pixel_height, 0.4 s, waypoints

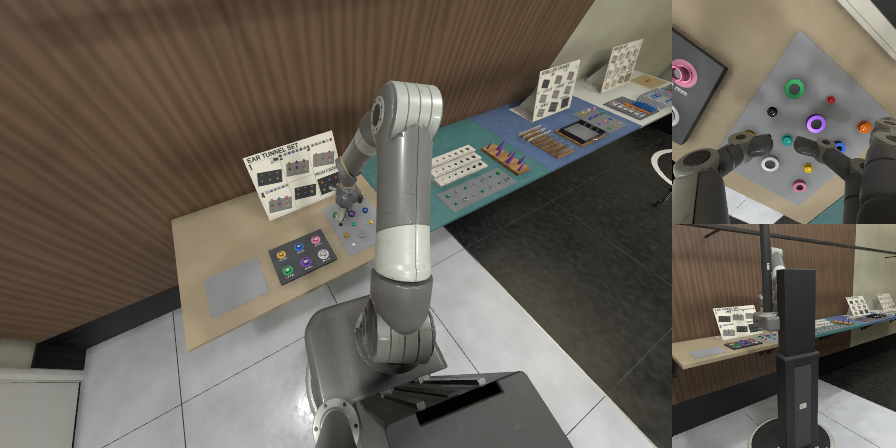R 47 800 614, 1 100 1, 47 -1 88, 24, tips 0 -25 158, 30 119 162, 0 22 160, -30 123 159. Base. Camera 871, 0 82 57, 100 0 0

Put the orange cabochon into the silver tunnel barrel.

R359195059501500500499t500500500i500506495m500500500r500502498
